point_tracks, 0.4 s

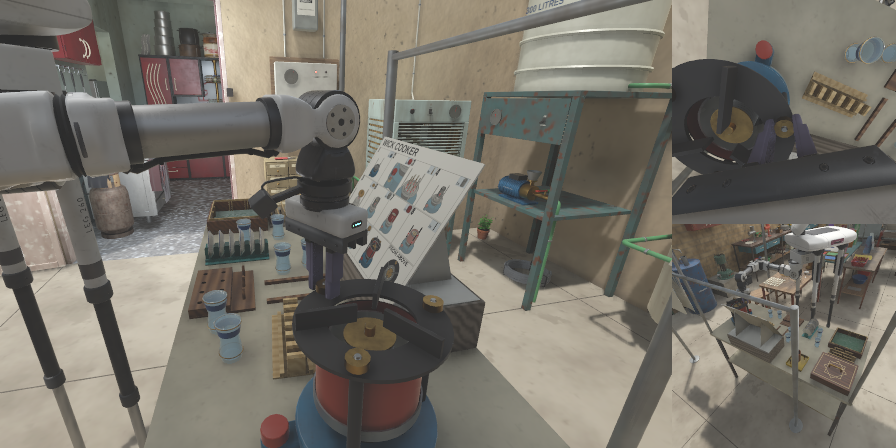R -17 86 477, -2 94 35, -71 -26 65, 24. Base. Camera 471, 2 -94 -35
0: (323.6, 202.4, 0.435)
1: (334.1, 289.4, 0.463)
2: (312.7, 277.7, 0.491)
base: (0.000, 0.000, 0.000)

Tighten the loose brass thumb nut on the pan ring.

0: (324.7, 203.2, 0.435)
1: (323.3, 287.8, 0.468)
2: (326.0, 280.6, 0.486)
